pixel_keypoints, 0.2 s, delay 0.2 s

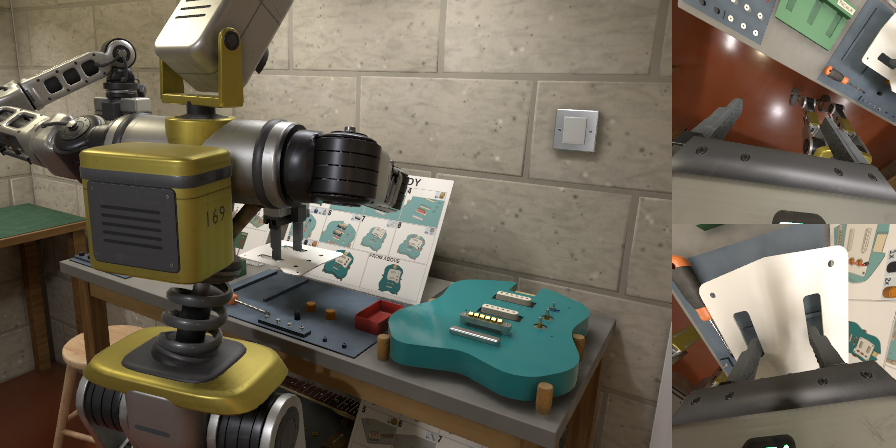R -113 62 1332, -1 96 26, 57 -21 79, 64. L -451 -149 1236, -1 97 26, 93 10 -34, 110. Base. Camera 503, 1 -97 -26

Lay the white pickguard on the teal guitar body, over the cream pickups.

R488469465478553468497541463 L287311500316399500267393500 B500500500
